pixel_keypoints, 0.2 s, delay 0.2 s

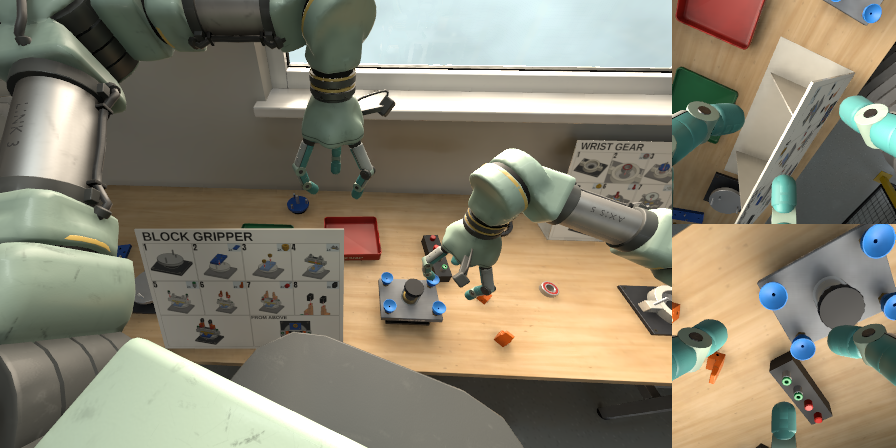R 235 103 541, 1 66 75, -50 -65 58, 69, tips 0 -48 147, 34 20 147, -34 20 147. L -4 -77 468, 0 66 75, 81 44 -38, 65, tips 0 47 147, 32 -18 147, -32 -18 147. Base. Head 21 49. Camera 1522, 0 -66 -75

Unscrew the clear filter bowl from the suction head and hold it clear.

R592540622588604617569569589t500511500i499499499m501499499 L470351568489453563463431548t500490499i492505499m508505499 B500500500
